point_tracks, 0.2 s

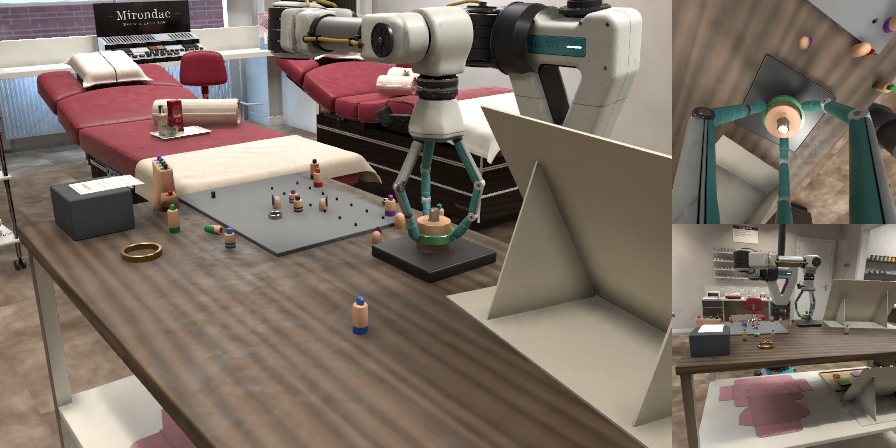R 152 6 1107, 2 94 33, 82 -21 54, 62, tips 0 -37 199, 32 19 199, -32 19 199. Base. Camera 1285, -2 -94 -33
0: (434.6, 151.5, 1.067)
1: (412.6, 232.4, 1.085)
2: (451.7, 221.4, 1.128)
3: (0.000, -0.037, 0.199)
4: (0.032, 0.019, 0.199)
5: (-0.032, 0.019, 0.199)
base: (0.000, 0.000, 0.000)

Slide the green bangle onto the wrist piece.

0: (434.2, 157.2, 1.070)
1: (415.8, 236.8, 1.092)
2: (447.9, 227.7, 1.128)
3: (0.000, -0.026, 0.197)
4: (0.017, 0.010, 0.196)
5: (-0.017, 0.010, 0.196)
